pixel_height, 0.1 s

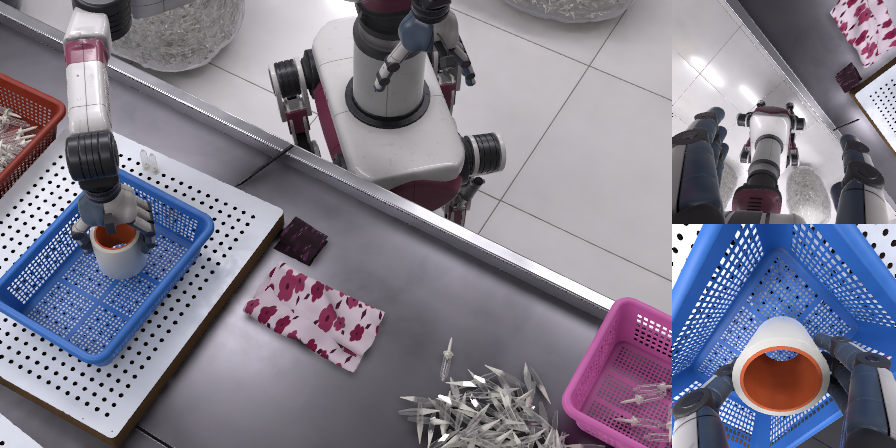R -380 1520 1031, 0 100 0, 97 0 23, 81, tips 0 -53 145, 23 41 147, 0 46 147, -23 41 147. L 142 1317 1224, 0 100 0, -97 0 -23, 126, tips 0 76 145, 23 -74 147, 0 -74 147, -23 -74 147. Camera 1647, 0 82 57, 100 0 0

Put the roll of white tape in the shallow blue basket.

R120247103499500500485t500503500i500499500m500495500r500499500 L423075331
